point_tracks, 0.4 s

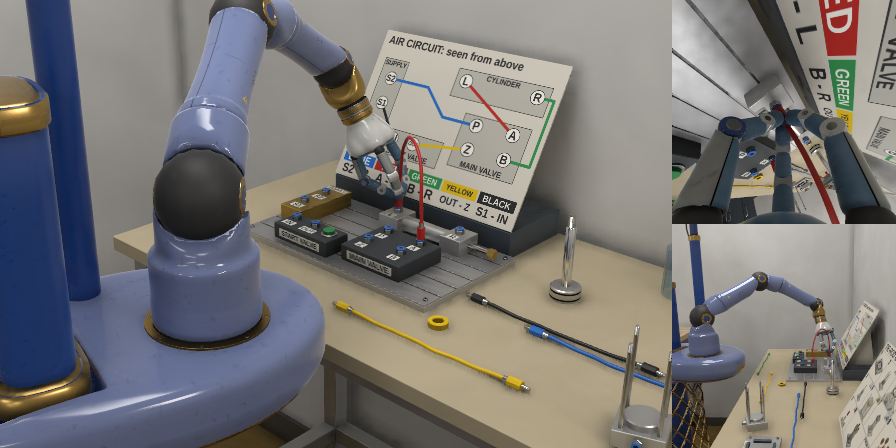R 108 -59 1774, 46 85 25, 85 -34 -40, 5, tips 0 -9 145, 9 5 146, -10 4 145. Base. Camera 731, 0 -92 -40
0: (365.3, 131.8, 1.744)
1: (389.2, 192.8, 1.779)
2: (401.2, 188.0, 1.769)
3: (0.000, -0.009, 0.145)
4: (0.009, 0.005, 0.146)
5: (-0.010, 0.004, 0.145)
base: (0.000, 0.000, 0.000)

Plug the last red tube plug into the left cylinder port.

0: (366.1, 129.6, 1.742)
1: (390.7, 190.3, 1.777)
2: (400.5, 186.5, 1.769)
3: (0.000, 0.004, 0.138)
4: (-0.009, -0.005, 0.134)
5: (0.007, -0.004, 0.135)
